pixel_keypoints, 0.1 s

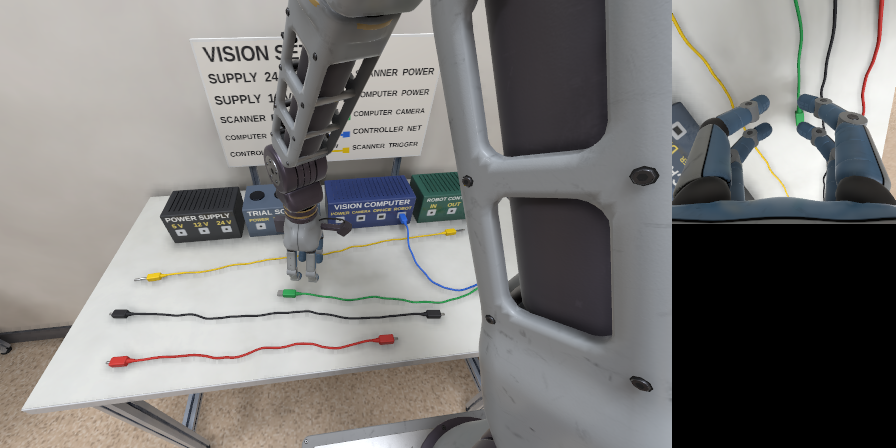R -60 90 597, 1 73 68, -12 68 -73, 30, tips 19 -23 147, 18 23 147, -18 23 147, -18 -23 147. Base. Head -7 43. Camera 1392, 0 -73 -68

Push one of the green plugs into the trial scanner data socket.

R453514482462558489458590480t500501500i500501500m500500500r500500500 B500500500 E500500
